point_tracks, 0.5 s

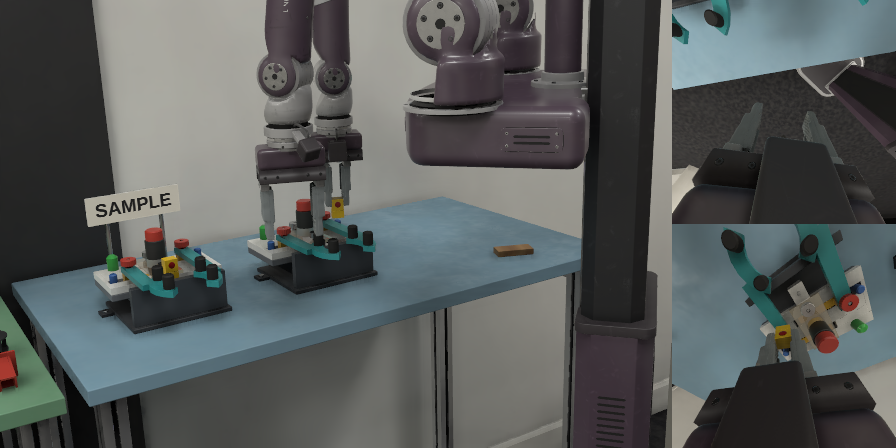R 1 -47 1595, 4 96 28, -99 8 -12, 21. L -61 6 1263, 4 96 28, 98 -9 16, 60. Base. Camera 527, -5 -96 -27
0: (333.1, 133.0, 1.561)
1: (346.7, 196.5, 1.597)
2: (324.7, 198.1, 1.592)
10: (288.4, 145.9, 1.230)
11: (319.9, 224.5, 1.269)
12: (265.7, 229.3, 1.256)
base: (0.000, 0.000, 0.000)

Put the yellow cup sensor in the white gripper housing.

0: (318.1, 151.3, 1.519)
1: (326.0, 216.4, 1.556)
2: (316.2, 218.2, 1.547)
10: (288.0, 146.1, 1.229)
11: (319.6, 224.7, 1.269)
12: (265.3, 229.5, 1.256)
